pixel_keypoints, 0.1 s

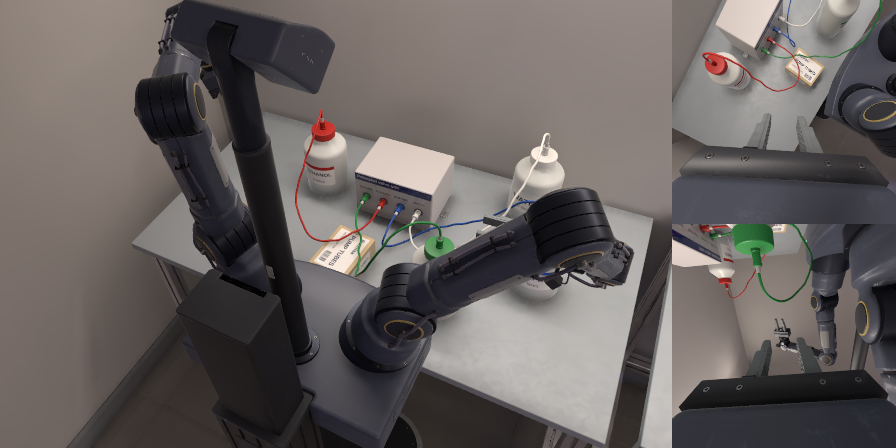R 292 8 1084, -88 -27 39, -46 67 -57, 36. L -204 -259 1246, 38 64 66, -6 73 -68, 36. Base. Camera 1176, -7 -68 -73

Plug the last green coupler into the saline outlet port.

R710524487650483486642512486 L380259500 B500500500
